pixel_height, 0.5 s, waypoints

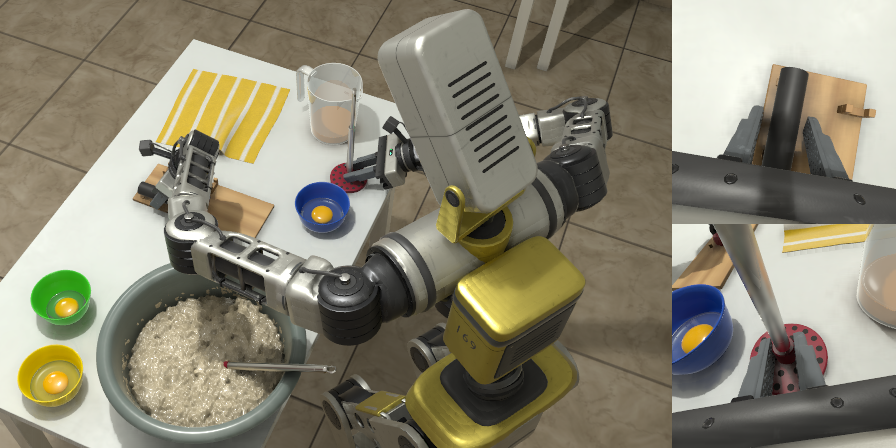R 72 1378 1168, -86 50 9, 10 0 100, 21. L -321 1377 1095, -47 87 16, 39 4 92, 42. Base. Camera 1403, 2 80 60, 100 -3 0

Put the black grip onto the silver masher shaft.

R350171025500500500479 L162190040500500500458 B500500500
